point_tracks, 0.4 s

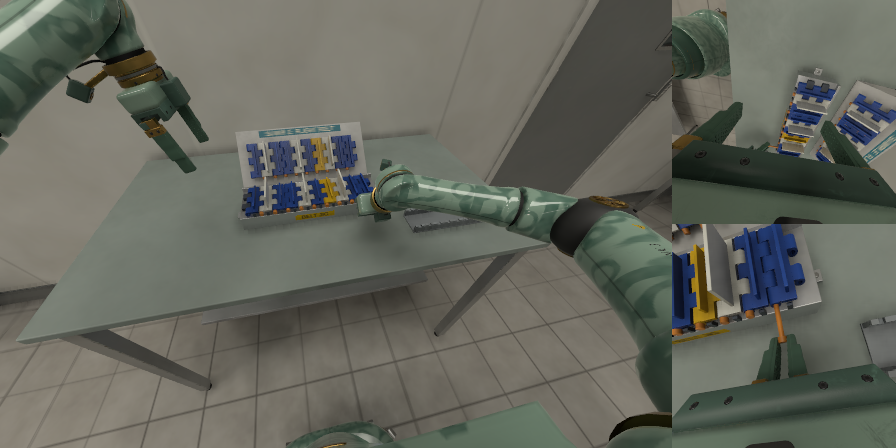R 97 -36 648, -12 16 98, 98 -14 15, 11. L -278 -147 441, 20 65 73, -19 -71 68, 110. Base. Head -11 46. Camera 1342, 0 -70 -72
0: (382.0, 199.5, 0.531)
1: (363.3, 211.2, 0.646)
2: (373.4, 209.9, 0.651)
10: (143.2, 80.4, 0.353)
11: (200.7, 134.0, 0.485)
12: (185.1, 166.1, 0.397)
base: (0.000, 0.000, 0.000)
head: (-0.199, 0.800)

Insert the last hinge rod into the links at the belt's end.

0: (377.9, 191.9, 0.551)
1: (362.1, 204.1, 0.667)
2: (368.7, 203.2, 0.670)
10: (143.2, 80.4, 0.353)
11: (200.8, 134.0, 0.485)
12: (185.1, 166.1, 0.397)
head: (-0.196, 0.800)
